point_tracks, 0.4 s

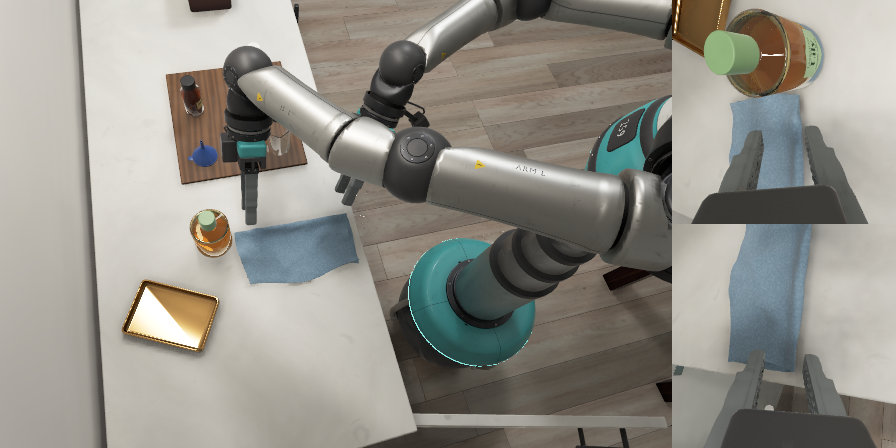R 16 -55 800, -37 81 46, -29 -57 77, 30. L -144 -23 766, -11 81 58, -29 -58 76, 33. Camera 765, 11 -40 -91
0: (372.1, 128.7, 0.744)
1: (348.7, 198.8, 0.781)
2: (339.8, 183.7, 0.819)
10: (248.0, 143.2, 0.697)
11: (245.7, 200.3, 0.786)
12: (250.4, 218.1, 0.746)

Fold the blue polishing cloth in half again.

0: (373.7, 127.3, 0.741)
1: (350.2, 197.5, 0.779)
2: (341.5, 182.2, 0.817)
10: (250.3, 144.5, 0.695)
11: (247.8, 201.1, 0.785)
12: (251.6, 218.7, 0.746)
